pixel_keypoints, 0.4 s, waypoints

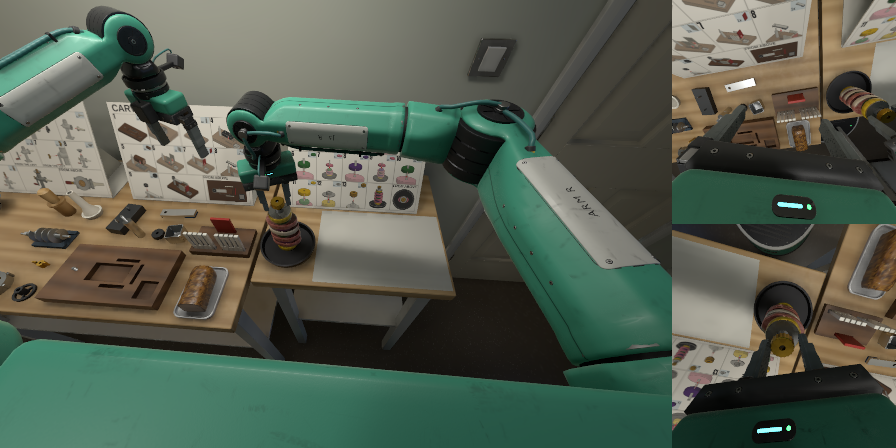R -142 -52 590, 0 62 79, -94 26 -21, 42. L -357 -183 574, 0 62 78, 91 32 -25, 110. Base. Head 5 52. Camera 622, 0 -62 -79

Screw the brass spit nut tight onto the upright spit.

R429404500451457509429475489 L317301500 B500500500
